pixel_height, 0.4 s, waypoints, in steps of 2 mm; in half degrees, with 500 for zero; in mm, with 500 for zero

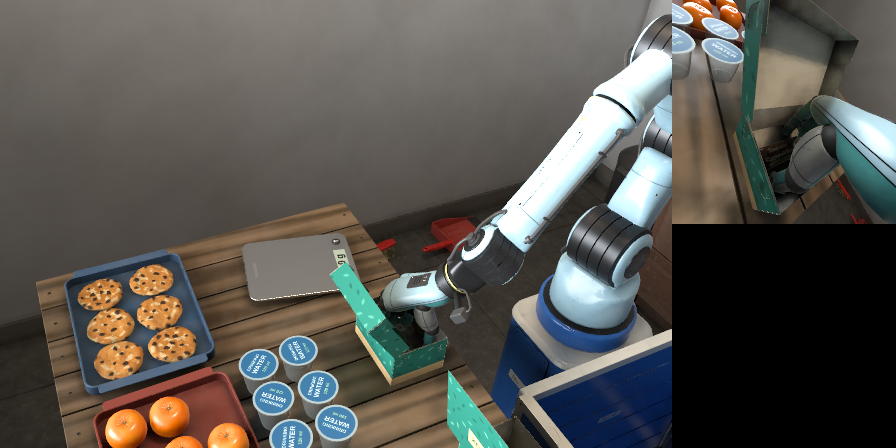R 143 962 842, -2 100 -5, -93 0 36, 48, tips 18 10 148, 18 101 149, 7 52 89, -12 48 79, -26 46 71. Camera 1732, 2 63 77, 100 -3 0

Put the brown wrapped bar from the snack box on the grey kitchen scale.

R399342384500500500494t500504500i500495500m500500500r500500500l501500501
